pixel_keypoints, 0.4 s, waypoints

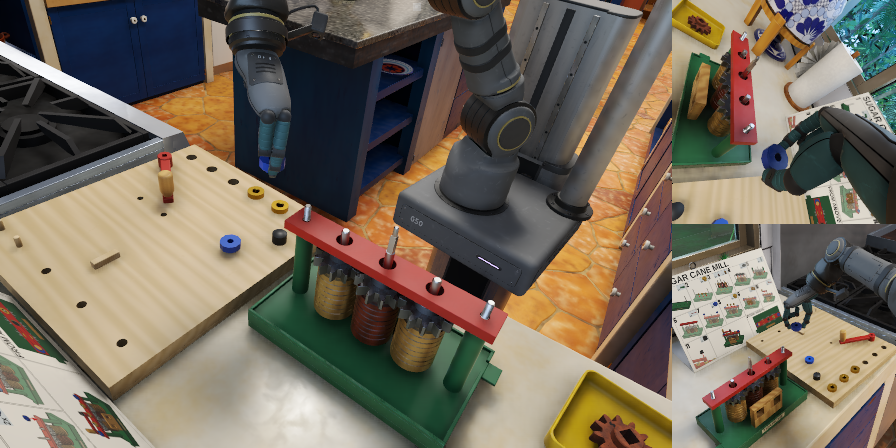R -75 -74 521, -12 79 60, 23 62 -75, 15, tips 12 21 104, 13 58 105, 5 38 54. Base. Camera 471, 11 -79 -61

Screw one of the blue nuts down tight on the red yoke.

R476263463462417456470431481t500504500i500497500m500499502 B500500500
